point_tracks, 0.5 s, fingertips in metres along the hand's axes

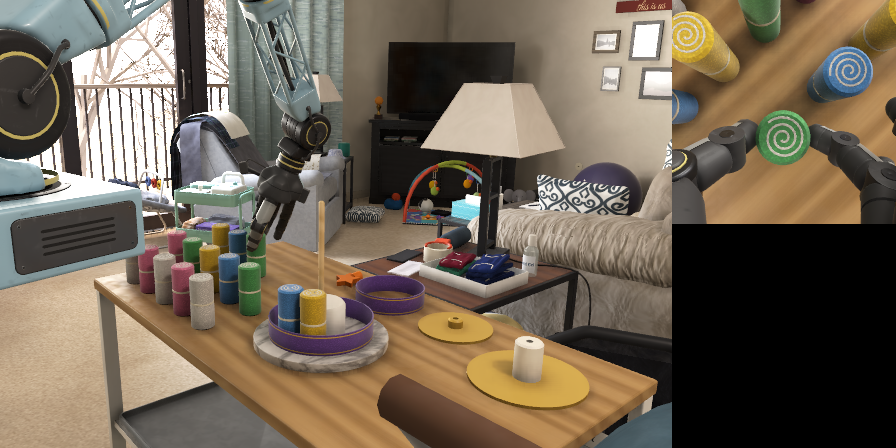R -178 31 1399, -41 87 27, 13 -24 96, 38, tips 0 -33 176, 30 94 177, 0 28 178, -30 96 176. Camera 473, 1 -97 -24
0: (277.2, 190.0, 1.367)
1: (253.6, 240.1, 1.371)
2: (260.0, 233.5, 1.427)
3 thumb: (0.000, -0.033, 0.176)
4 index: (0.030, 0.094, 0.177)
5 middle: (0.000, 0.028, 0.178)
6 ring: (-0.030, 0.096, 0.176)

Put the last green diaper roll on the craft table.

0: (277.4, 192.5, 1.368)
1: (254.7, 241.7, 1.379)
2: (259.5, 236.7, 1.421)
3 thumb: (0.000, -0.023, 0.173)
5 middle: (0.000, 0.014, 0.174)
